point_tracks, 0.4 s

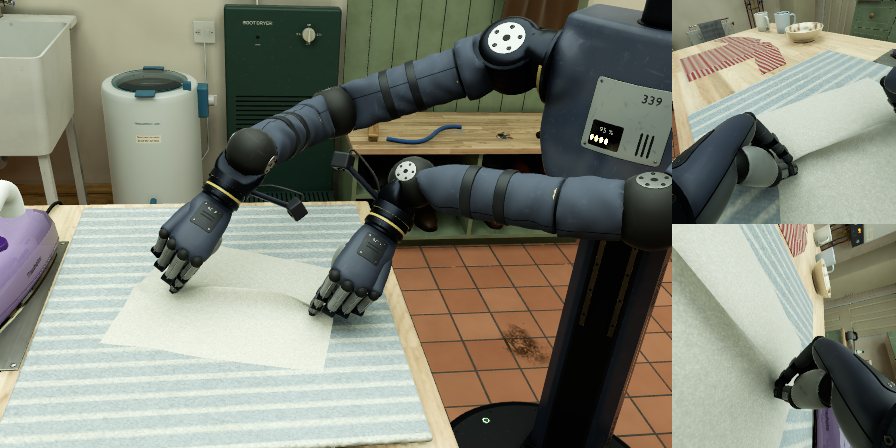R -234 88 1033, -52 71 47, -21 43 -88, 0, tips 13 41 125, 17 50 125, 6 43 71, -10 40 63, -21 39 57. L -26 116 1002, -52 70 48, 21 -44 87, 0, tips 17 -37 126, 17 -52 126, 6 -44 73, -10 -40 65, -22 -39 59. Camera 597, 5 -88 -48
0: (210.8, 224.8, 0.976)
1: (177.8, 279.6, 1.042)
2: (172.2, 286.6, 1.025)
3: (0.013, 0.041, 0.125)
4: (0.017, 0.050, 0.125)
5: (0.006, 0.043, 0.071)
6: (-0.010, 0.040, 0.063)
7: (-0.021, 0.039, 0.057)
10: (362.3, 246.6, 0.944)
11: (318.2, 301.1, 1.010)
12: (314.9, 308.7, 0.993)
13: (0.017, -0.037, 0.126)
14: (0.017, -0.052, 0.126)
15: (0.006, -0.044, 0.073)
16: (-0.010, -0.040, 0.065)
17: (-0.022, -0.039, 0.059)

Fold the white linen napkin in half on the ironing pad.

0: (209.6, 223.1, 0.974)
1: (176.9, 278.2, 1.040)
2: (171.3, 285.1, 1.023)
3: (0.015, 0.040, 0.125)
4: (0.017, 0.053, 0.126)
5: (0.007, 0.044, 0.069)
6: (-0.011, 0.040, 0.061)
7: (-0.020, 0.040, 0.056)
10: (361.4, 249.3, 0.944)
11: (317.5, 303.9, 1.010)
12: (314.2, 311.6, 0.993)
13: (0.016, -0.048, 0.122)
14: (0.018, -0.044, 0.123)
15: (0.006, -0.044, 0.069)
16: (-0.010, -0.040, 0.061)
17: (-0.021, -0.040, 0.056)
